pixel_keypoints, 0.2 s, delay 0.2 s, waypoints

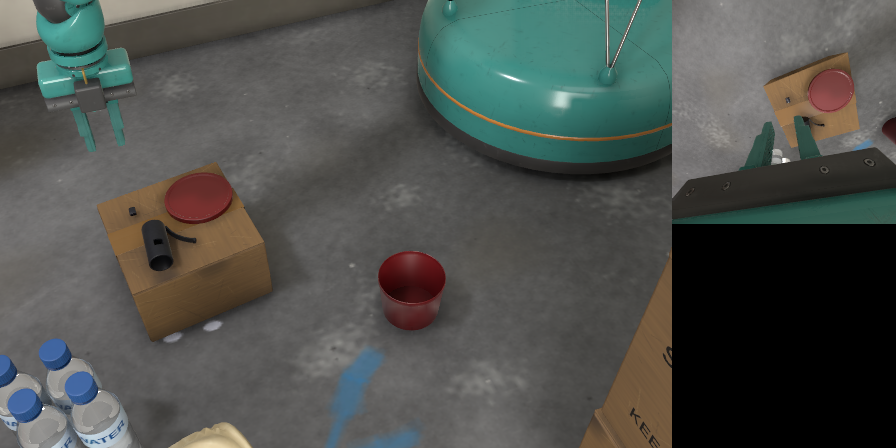R -317 -118 1002, 0 69 72, 95 -23 22, 28. Camera 908, -5 -68 -73

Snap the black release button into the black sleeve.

R258305537262413535295402534
